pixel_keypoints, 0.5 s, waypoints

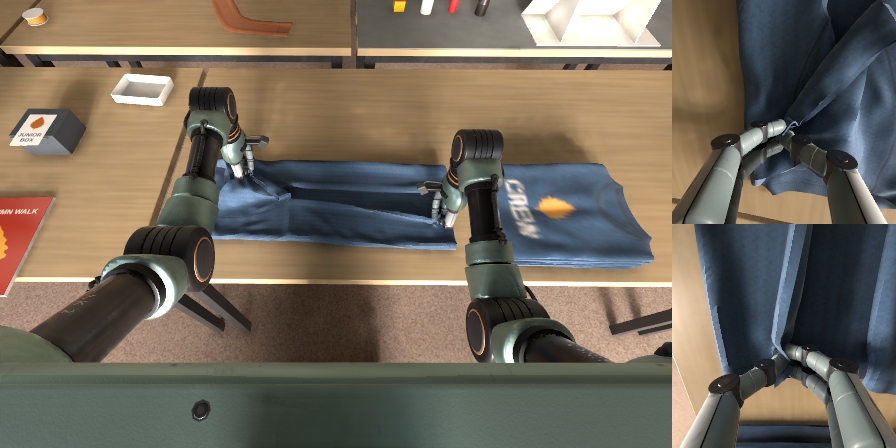R 257 -13 773, 0 54 84, 0 -84 54, 0, tips 0 -4 142, 12 7 145, -12 7 145. L -237 -145 826, 0 35 94, -3 94 -35, 0, tips 0 3 142, 12 -6 145, -12 -7 145. Base. Head 0 60. Camera 1470, 0 -49 -87

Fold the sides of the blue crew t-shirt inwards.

R617440504603494500601479507t500486503i500510502m500510502 L397369509410417506411403510t500515503i500489502m500490501 E500500
